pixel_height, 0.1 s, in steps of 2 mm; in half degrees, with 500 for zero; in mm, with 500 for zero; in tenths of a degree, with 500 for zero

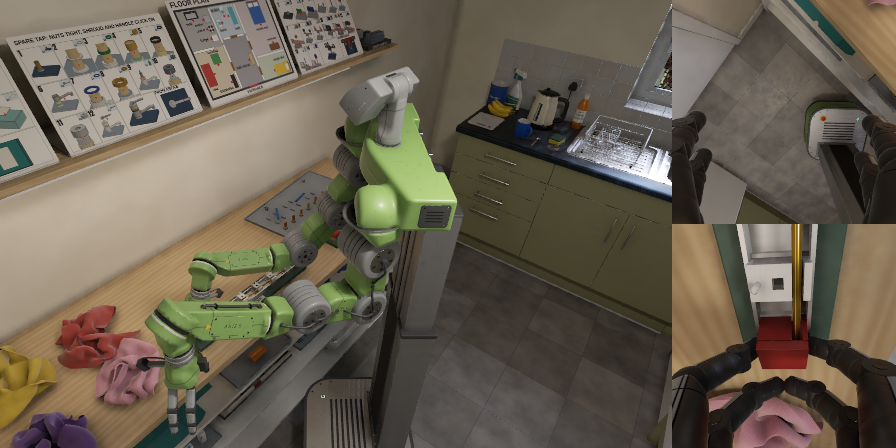R -397 1156 928, -21 96 -20, 78 4 -63, 31, tips 18 -23 147, 18 24 146, -18 7 142, -18 -7 142. L -277 922 560, 0 100 0, -4 0 100, 126, tips 18 74 147, 18 -74 147, -18 -74 147, -18 74 147. Base. Camera 2068, 3 60 80, 100 -5 0

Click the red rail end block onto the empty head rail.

R193331456500500500486t500514496i500481495m500500499r500500501 L189396573500500500500 B500500500
